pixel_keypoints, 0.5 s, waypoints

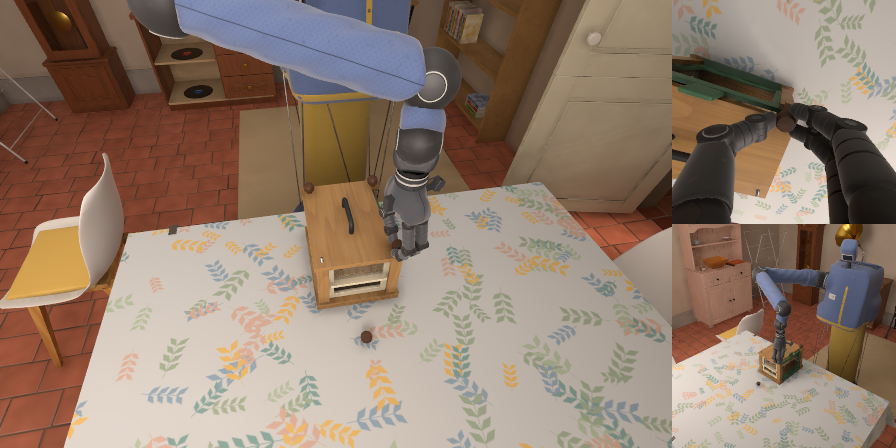R 136 42 765, 0 68 73, 42 67 -62, 14, tips 0 -19 175, 15 16 177, -15 17 177. Base. Camera 785, 0 -68 -73

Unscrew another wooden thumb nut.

R568468498555524489564529508t500526488i500480492m500482493 B500500500
